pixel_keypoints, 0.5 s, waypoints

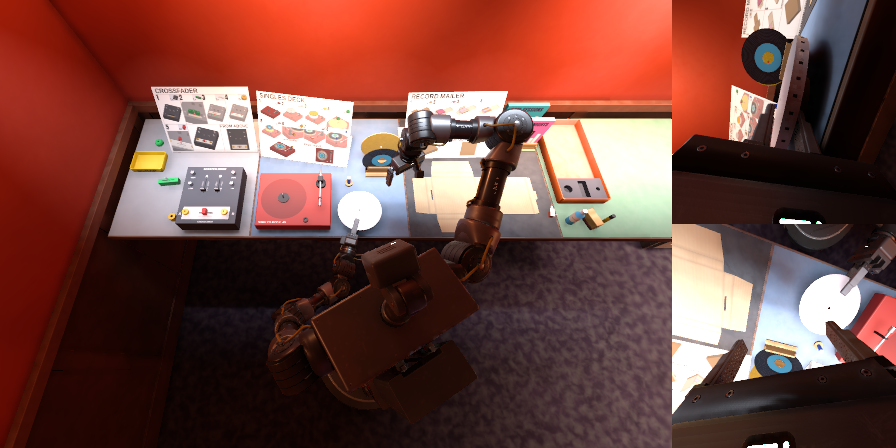R 245 -178 1176, 1 41 91, -87 46 -20, 110. L 88 -3 1362, 27 -88 39, 1 41 91, 26. Base. Camera 1273, -1 -41 -91

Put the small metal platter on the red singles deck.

R571398500 L512535500519499491520496509 B500500500
